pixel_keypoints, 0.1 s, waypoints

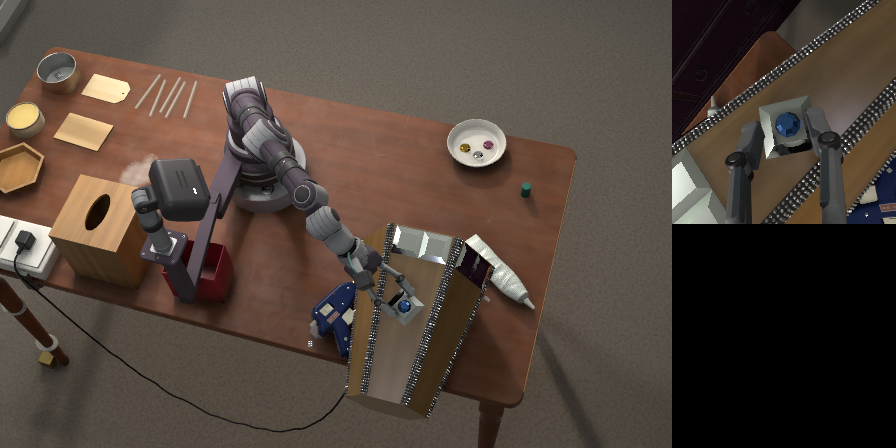R 96 118 1464, 61 63 48, -69 72 -7, 33. Camera 1523, -9 -51 -86

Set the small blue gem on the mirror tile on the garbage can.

R505525488568567489535622488
